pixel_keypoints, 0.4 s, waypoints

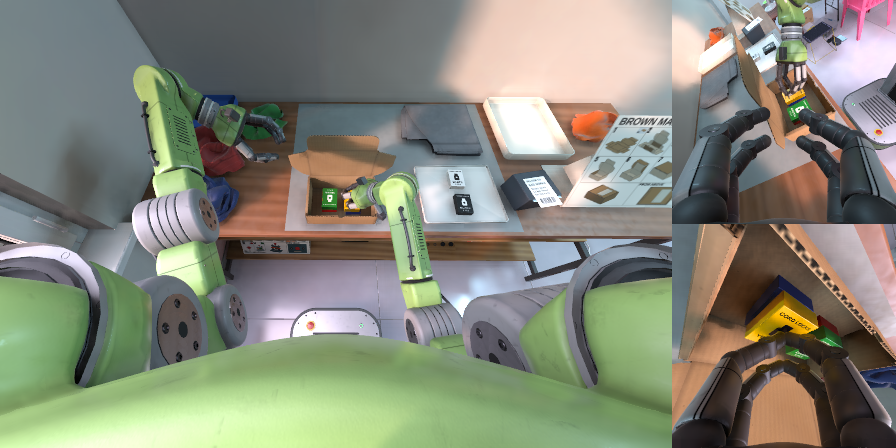R 47 -97 777, -41 -7 91, -75 60 -29, 0, tips 19 -3 145, 18 6 146, -18 3 146, -18 -6 146. L -162 -203 617, 79 30 54, -34 94 -3, 31, tips 18 24 147, 18 -24 147, -18 -23 147, -18 23 147. Base. Head 0 64. Camera 723, 0 -44 -90

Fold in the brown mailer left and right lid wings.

R532456513516455513510462510t500529479i500458466m500458465r500541467 L397343511443386483447357501t500500500i500500500m500499500r500500500 B500500500
